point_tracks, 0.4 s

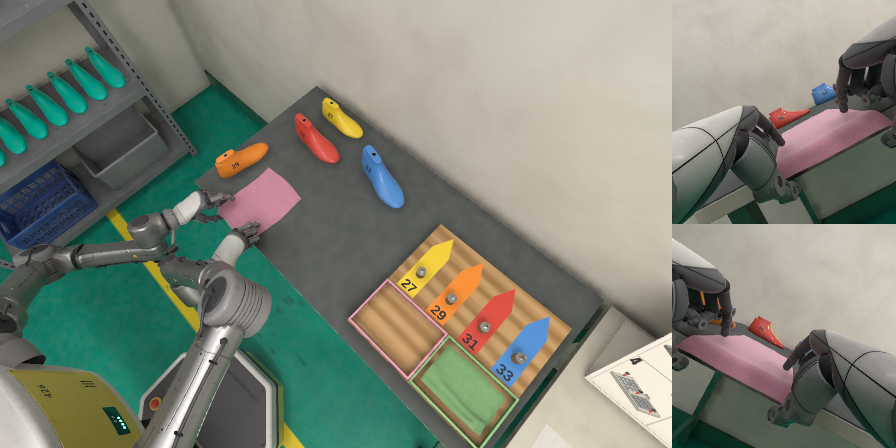R -255 35 1079, 37 -20 91, 52 -77 -38, 40, tips 12 12 134, 16 89 135, 7 48 80, -11 43 71. L -346 -49 1123, 61 2 79, -52 77 38, 40, tips 12 -12 134, 16 -89 135, 7 -47 80, -11 -43 71. Base. Camera 978, -7 -40 -91
0: (224.3, 244.6, 0.970)
1: (246.0, 241.9, 1.091)
2: (254.5, 226.9, 1.068)
3: (0.012, 0.012, 0.134)
4: (0.016, 0.089, 0.135)
5: (0.007, 0.048, 0.080)
6: (-0.011, 0.043, 0.071)
10: (188.9, 205.0, 1.028)
11: (220.8, 214.6, 1.134)
12: (228.5, 199.7, 1.112)
13: (0.012, -0.012, 0.134)
14: (0.016, -0.089, 0.135)
15: (0.007, -0.047, 0.080)
16: (-0.011, -0.043, 0.071)
base: (0.000, 0.000, 0.000)

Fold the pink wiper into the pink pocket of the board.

0: (222.1, 244.1, 0.959)
1: (244.2, 241.5, 1.080)
2: (252.9, 226.2, 1.057)
10: (186.1, 204.3, 1.016)
11: (218.6, 214.1, 1.123)
12: (226.3, 198.9, 1.100)
16: (-0.011, -0.043, 0.072)
